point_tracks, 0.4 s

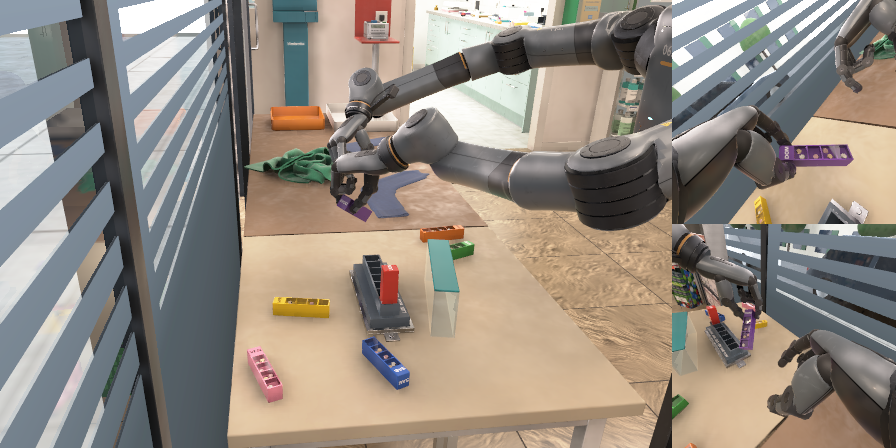R 49 -113 1250, 27 96 1, -80 23 -55, 28, tips 17 16 123, 26 76 125, 6 44 75, -13 40 67. L 19 -41 1071, -25 82 52, 89 41 -21, 7, tips 16 -29 123, 25 -61 124, 6 -45 63, -14 -43 56. Base. Camera 552, 1 -92 -40
0: (342.6, 120.0, 1.249)
1: (365.5, 170.1, 1.263)
2: (348.8, 173.9, 1.237)
3: (0.017, 0.016, 0.123)
4: (0.026, 0.076, 0.125)
5: (0.006, 0.044, 0.075)
6: (-0.013, 0.040, 0.067)
10: (362.1, 145.4, 1.008)
11: (351.3, 204.2, 1.068)
12: (338.5, 198.5, 1.074)
13: (0.016, -0.029, 0.123)
14: (0.025, -0.061, 0.124)
15: (0.006, -0.045, 0.063)
16: (-0.014, -0.043, 0.056)
base: (0.000, 0.000, 0.000)

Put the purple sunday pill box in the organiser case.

0: (342.6, 120.0, 1.250)
1: (365.5, 170.1, 1.264)
2: (348.8, 173.9, 1.237)
3: (0.017, 0.015, 0.123)
6: (-0.013, 0.040, 0.066)
10: (383.7, 143.5, 1.011)
11: (358.3, 201.7, 1.055)
12: (350.1, 195.9, 1.062)
13: (0.019, -0.044, 0.119)
14: (0.024, -0.046, 0.119)
15: (0.006, -0.044, 0.064)
16: (-0.013, -0.043, 0.056)
